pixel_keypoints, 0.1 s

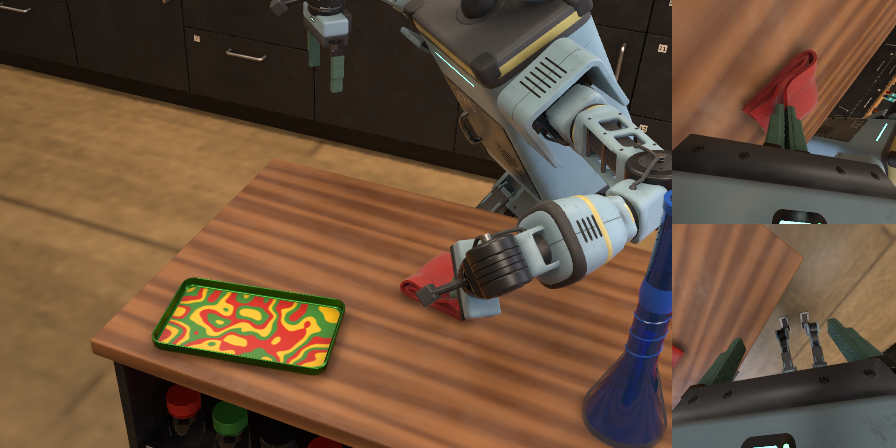R -20 -284 1600, -1 82 57, -35 -54 76, 110. L 189 101 1334, -13 22 97, -13 -97 20, 3. Camera 891, 1 -82 -57

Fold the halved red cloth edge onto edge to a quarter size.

R488181500 L645596493621599494622616495
